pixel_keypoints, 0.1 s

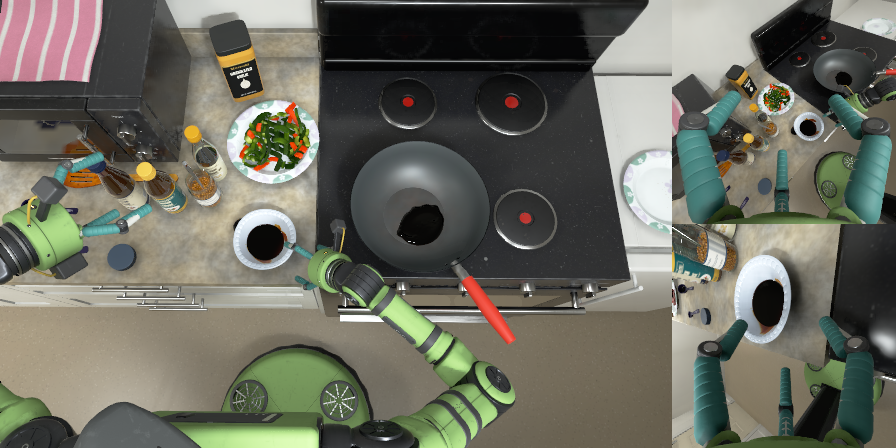R -78 75 1073, -56 -18 81, 79 -40 46, 88. L -309 -46 684, 55 -49 67, 83 39 -40, 102. Camera 1121, -1 -30 -95

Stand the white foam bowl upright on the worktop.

R504563469451559469493527474 L208513500316475501262429500
